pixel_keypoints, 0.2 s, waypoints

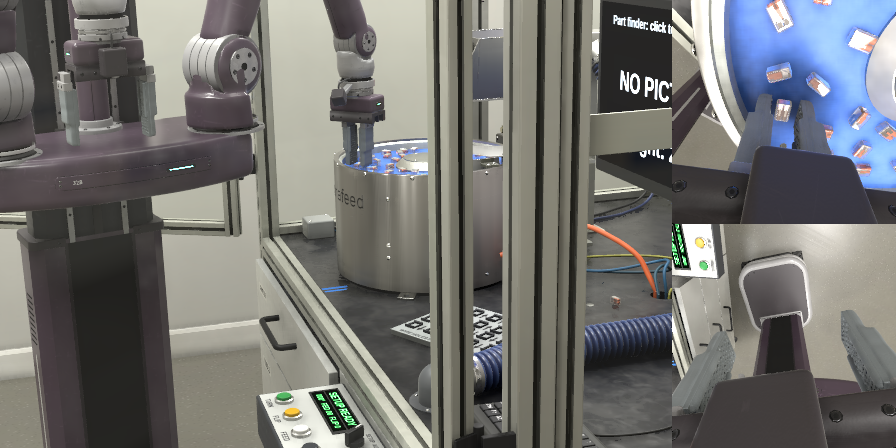R -303 -125 1508, 3 96 27, -88 16 -46, 94. L 44 -125 2144, 4 97 26, 83 11 -54, 22. Base. Camera 673, -4 -96 -27

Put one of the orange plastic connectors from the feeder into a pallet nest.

R268227500316353500235368500 L520309499528403501515400498 B500500500
